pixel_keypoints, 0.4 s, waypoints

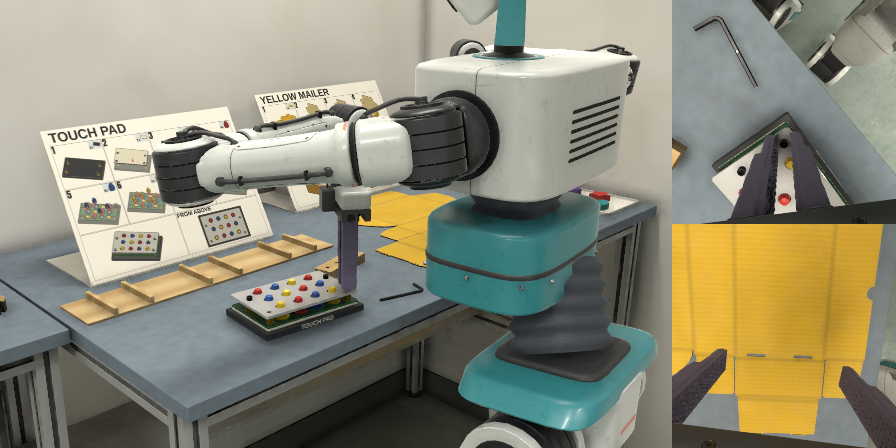R 261 -88 1606, 0 95 30, 61 24 -76, 126. L 19 91 1283, 0 95 30, 19 30 -94, 15. Base. Camera 1354, 0 -95 -30

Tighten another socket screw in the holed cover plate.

R626351500599426500650446500 L511479500515587502505577499 B500500500
